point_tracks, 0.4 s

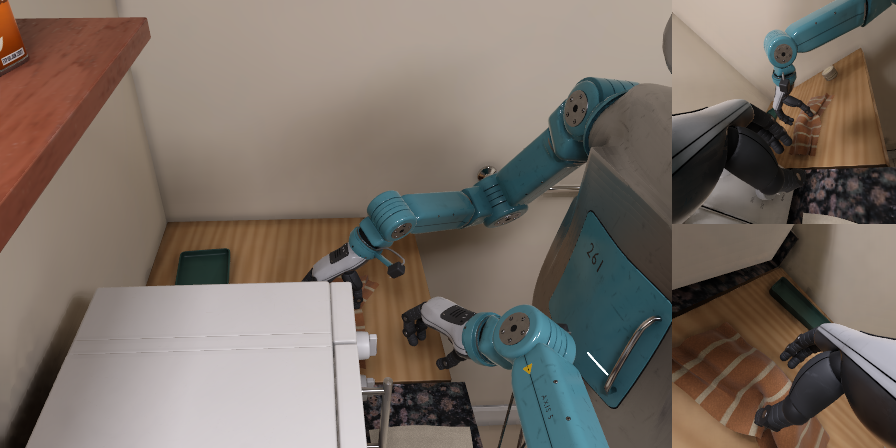R -5 154 1045, 1 80 60, -100 3 -2, 71, tips 15 4 124, 21 90 125, 4 89 126. L 141 185 811, -16 65 74, 59 67 -46, 35, tips 15 -21 124, 21 -72 125, 4 -71 125. Base. Camera 1704, 0 -80 -60
0: (331.3, 255.6, 0.973)
1: (355.8, 302.5, 1.046)
2: (308.7, 304.2, 1.044)
3: (0.015, 0.004, 0.124)
4: (0.021, 0.090, 0.125)
5: (0.004, 0.089, 0.126)
10: (456.1, 303.9, 0.722)
11: (442.3, 361.9, 0.799)
12: (417.6, 333.3, 0.824)
13: (0.015, -0.021, 0.124)
14: (0.021, -0.072, 0.125)
15: (0.004, -0.071, 0.125)
base: (0.000, 0.000, 0.000)

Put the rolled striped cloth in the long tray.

0: (331.8, 249.2, 0.971)
1: (356.3, 297.3, 1.043)
2: (309.2, 297.6, 1.044)
10: (456.0, 303.9, 0.723)
11: (442.3, 362.0, 0.799)
12: (417.5, 333.3, 0.824)
13: (0.015, -0.021, 0.125)
15: (0.004, -0.072, 0.125)
